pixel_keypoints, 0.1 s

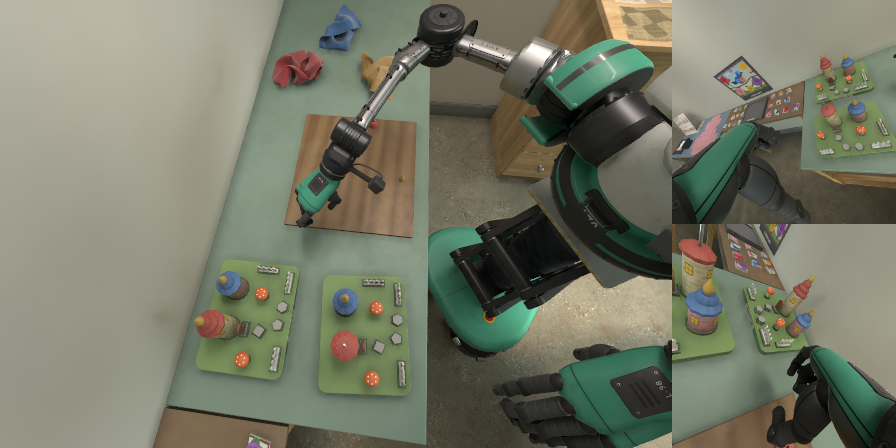R -37 -20 742, 3 38 92, -78 58 -22, 29, tips 16 16 107, 16 78 108, 7 44 74, -10 40 66, -21 39 59. L 262 190 384, 4 38 92, 92 -38 12, 96, tips 15 12 123, 21 -106 124, 4 -106 125, -13 -107 122, -28 -104 102. Base. Camera 797, -3 -38 -92

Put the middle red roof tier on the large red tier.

R474429560488457552470475551t500500500i500500500m500500500r500500500l500500500 L785737499 B500500500
